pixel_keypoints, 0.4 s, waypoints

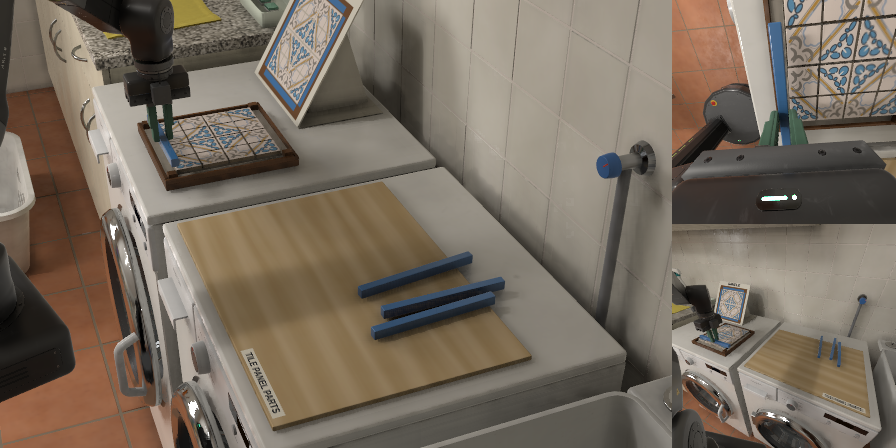R -323 -169 1842, 1 85 53, 93 -20 31, 14. Base. Camera 928, -1 -84 -54

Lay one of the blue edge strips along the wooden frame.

R314270528316358529327355526
